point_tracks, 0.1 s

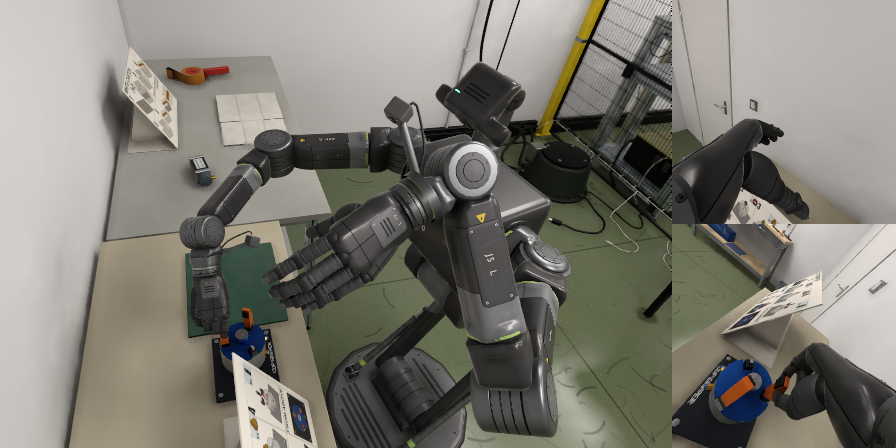R -248 231 987, -4 78 63, 25 62 -75, 5, tips 15 33 124, 16 60 126, 7 45 63, -10 43 56, -22 42 51. L -49 37 546, -80 33 50, 33 -46 83, 96, tips 15 12 123, 21 -106 124, 4 -106 125, -13 -107 122, -28 -104 102. Base. Camera 1818, 7 -74 -67
0: (215.5, 291.0, 0.911)
1: (221.9, 323.7, 0.996)
2: (222.6, 332.6, 0.978)
3: (0.015, 0.033, 0.124)
4: (0.016, 0.060, 0.126)
5: (0.007, 0.045, 0.063)
6: (-0.010, 0.043, 0.056)
7: (-0.022, 0.042, 0.051)
10: (378.5, 220.8, 0.486)
11: (312.6, 231.0, 0.594)
12: (273.8, 280.3, 0.498)
13: (0.015, 0.012, 0.123)
14: (0.021, -0.106, 0.124)
15: (0.004, -0.106, 0.125)
16: (-0.013, -0.107, 0.122)
17: (-0.028, -0.104, 0.102)
base: (0.000, 0.000, 0.000)

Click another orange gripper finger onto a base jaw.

0: (215.4, 291.1, 0.912)
1: (221.8, 323.5, 0.998)
2: (222.5, 333.0, 0.978)
3: (0.015, 0.031, 0.124)
4: (0.016, 0.060, 0.125)
5: (0.007, 0.045, 0.064)
6: (-0.011, 0.043, 0.055)
7: (-0.021, 0.042, 0.051)
10: (378.6, 220.9, 0.486)
11: (312.7, 231.1, 0.594)
12: (273.9, 280.4, 0.498)
